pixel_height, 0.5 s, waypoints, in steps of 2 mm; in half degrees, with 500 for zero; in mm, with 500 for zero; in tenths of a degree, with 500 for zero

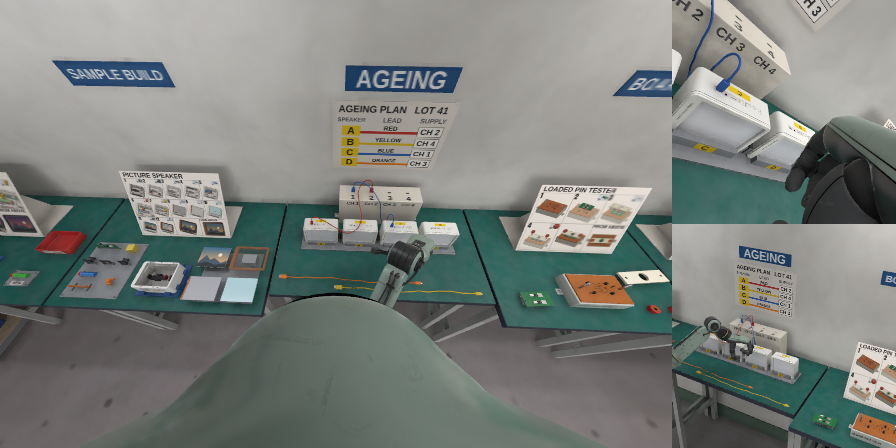R 283 736 364, 24 97 -5, 56 -9 82, 19, tips 22 30 129, 23 83 131, 8 53 89, -13 49 79. Base. Camera 1676, 0 81 58, 100 0 0

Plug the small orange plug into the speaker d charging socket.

R418269468523566522501i500500500m500500500r500500500 B500500500
